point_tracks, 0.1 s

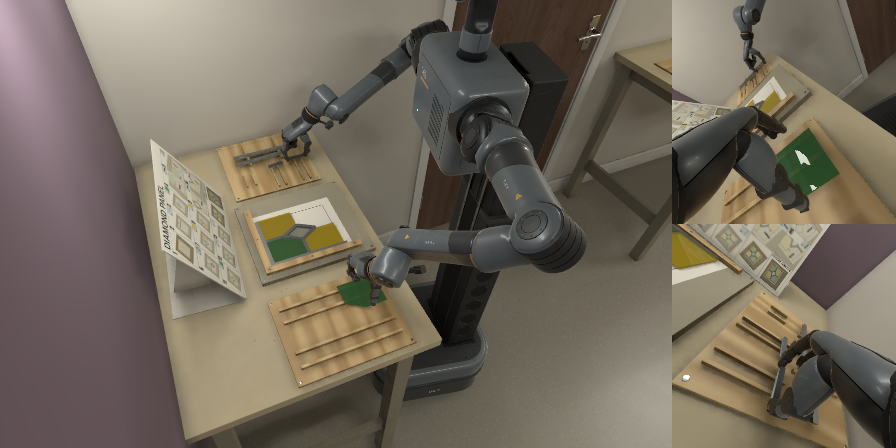R -138 -238 1634, -1 68 73, -96 19 -19, 30, tips 16 13 123, 26 76 125, 6 44 68, -13 41 61. L 73 154 1237, -10 69 72, 38 70 -61, 94, tips 16 9 123, 28 -100 125, 6 -103 125, -13 -40 66. Base. Camera 1061, 0 -68 -73
0: (292.8, 124.3, 1.546)
1: (301.8, 152.4, 1.638)
2: (287.4, 154.7, 1.629)
3: (0.016, 0.013, 0.123)
4: (0.026, 0.076, 0.125)
5: (0.006, 0.044, 0.068)
6: (-0.013, 0.041, 0.061)
10: (370.5, 252.4, 1.150)
11: (372.7, 299.7, 1.202)
12: (354.4, 265.7, 1.271)
13: (0.016, 0.009, 0.123)
14: (0.028, -0.100, 0.125)
15: (0.006, -0.103, 0.125)
16: (-0.013, -0.040, 0.066)
base: (0.000, 0.000, 0.000)

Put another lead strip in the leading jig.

0: (292.4, 122.2, 1.521)
1: (299.2, 150.9, 1.613)
2: (289.2, 153.1, 1.604)
3: (0.017, 0.020, 0.123)
4: (0.025, 0.069, 0.124)
5: (0.006, 0.044, 0.066)
6: (-0.013, 0.041, 0.059)
10: (370.6, 252.4, 1.150)
11: (372.7, 299.7, 1.202)
12: (354.4, 265.7, 1.271)
13: (0.016, 0.010, 0.124)
14: (0.028, -0.103, 0.124)
